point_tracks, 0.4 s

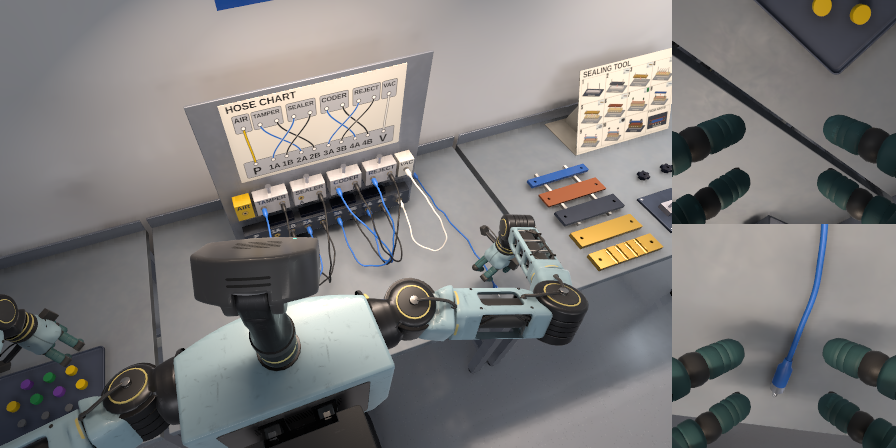R 455 139 1206, 3 59 81, 88 -40 27, 40, tips 19 -28 113, 19 28 112, -19 28 112, -19 -28 113. L -605 274 939, 12 49 86, -86 -39 34, 40, tips 19 28 113, 19 -28 113, -19 -28 112, -19 28 112. Base. Camera 1115, -4 -60 -80
0: (503.7, 248.5, 1.109)
1: (483.1, 275.3, 1.198)
2: (499.2, 266.3, 1.214)
3: (0.019, -0.028, 0.113)
4: (0.019, 0.028, 0.112)
5: (-0.019, 0.028, 0.112)
6: (-0.019, -0.028, 0.113)
10: (28.4, 329.5, 0.836)
11: (59.9, 337.6, 0.949)
12: (76.9, 350.4, 0.929)
13: (0.019, 0.028, 0.113)
14: (0.019, -0.028, 0.113)
15: (-0.019, -0.028, 0.112)
16: (-0.019, 0.028, 0.112)
base: (0.000, 0.000, 0.000)

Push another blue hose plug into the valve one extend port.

0: (504.8, 254.2, 1.122)
1: (484.1, 278.3, 1.215)
2: (500.7, 273.1, 1.223)
3: (0.019, -0.025, 0.110)
4: (0.019, 0.025, 0.109)
5: (-0.019, 0.025, 0.109)
6: (-0.019, -0.025, 0.110)
10: (29.0, 329.1, 0.835)
11: (60.2, 337.2, 0.949)
12: (77.4, 350.2, 0.929)
13: (0.019, 0.028, 0.112)
14: (0.019, -0.028, 0.112)
